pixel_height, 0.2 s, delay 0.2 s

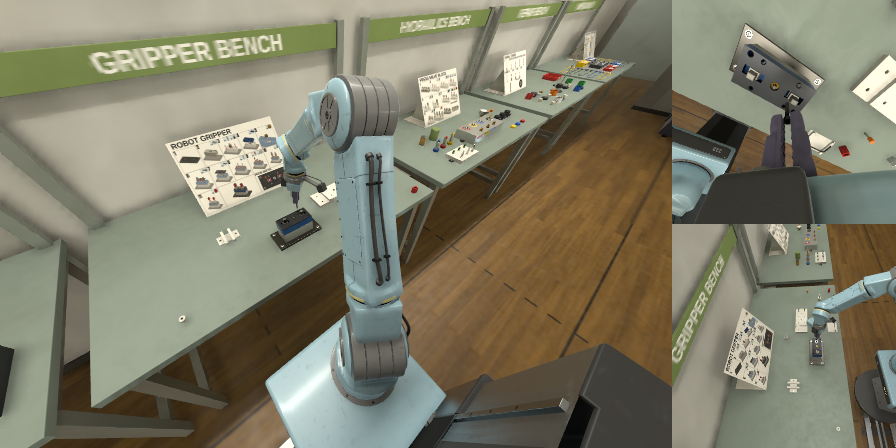R -138 501 586, -10 99 2, 13 0 99, 7. Base. Camera 665, 0 73 68, 100 0 0

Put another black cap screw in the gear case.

R286214138499495500493
